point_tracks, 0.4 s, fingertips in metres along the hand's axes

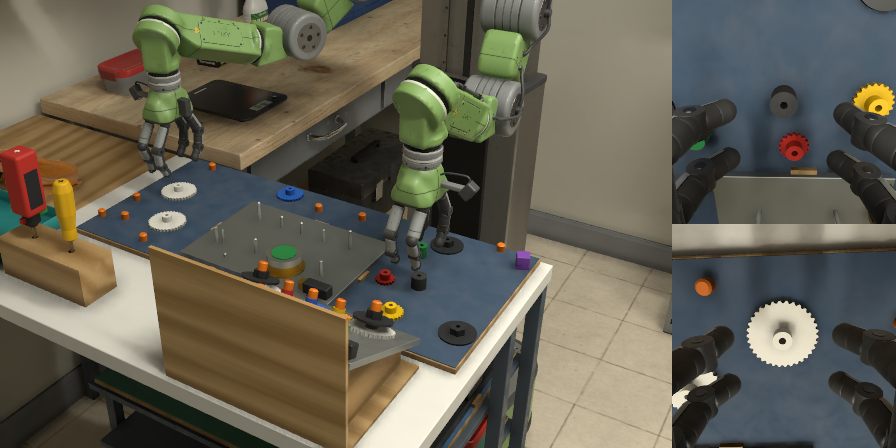R -311 -122 1634, 1 86 50, 54 -43 73, 63, tips 18 -39 147, 18 39 146, -18 39 146, -18 -39 147. L 128 37 1343, 0 86 50, -53 43 -73, 62, tips 18 39 146, 18 -39 146, -18 -39 146, -18 39 146. Base. Camera 793, -1 -86 -50
0: (165.9, 100.6, 1.574)
1: (157.8, 167.4, 1.604)
2: (187.0, 151.3, 1.664)
3 thumb: (0.018, -0.039, 0.147)
4 index: (0.018, 0.039, 0.146)
5 middle: (-0.018, 0.039, 0.146)
6 ring: (-0.018, -0.039, 0.147)
10: (420.2, 178.6, 1.283)
11: (404.2, 258.3, 1.313)
12: (428.3, 235.1, 1.373)
13 thumb: (0.018, 0.039, 0.146)
14 index: (0.018, -0.039, 0.146)
15 middle: (-0.018, -0.039, 0.146)
16 ring: (-0.018, 0.039, 0.146)
base: (0.000, 0.000, 0.000)

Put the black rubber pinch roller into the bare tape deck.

0: (166.0, 100.9, 1.574)
1: (157.9, 167.6, 1.605)
2: (187.0, 151.6, 1.665)
5 middle: (-0.018, 0.040, 0.146)
10: (420.1, 178.8, 1.283)
11: (401.2, 261.3, 1.307)
12: (431.0, 232.6, 1.381)
13 thumb: (0.018, 0.053, 0.149)
14 index: (0.018, -0.053, 0.148)
15 middle: (-0.018, -0.053, 0.149)
16 ring: (-0.018, 0.053, 0.149)
